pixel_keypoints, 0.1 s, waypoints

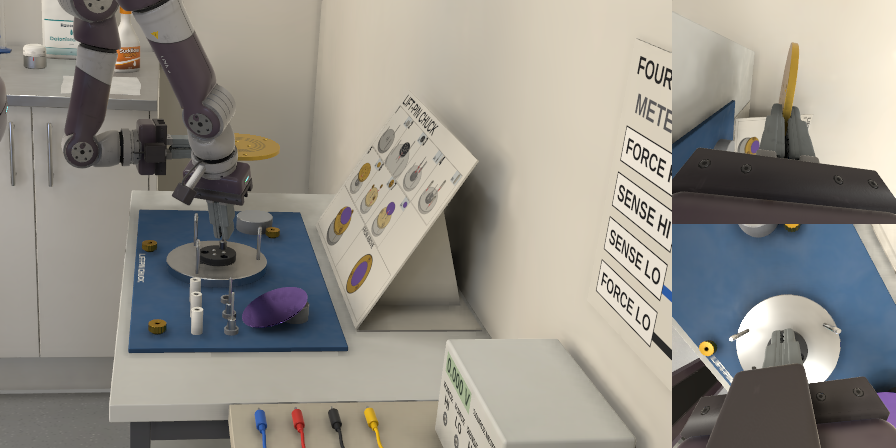R -181 7 1573, 2 77 64, 96 16 -23, 3. L -247 -145 1826, 95 -3 32, 8 -93 -35, 8. Base. Camera 642, 8 -93 -35

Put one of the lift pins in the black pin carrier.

R380415500376502502399507498 L304383500368374500368390499 B500500500
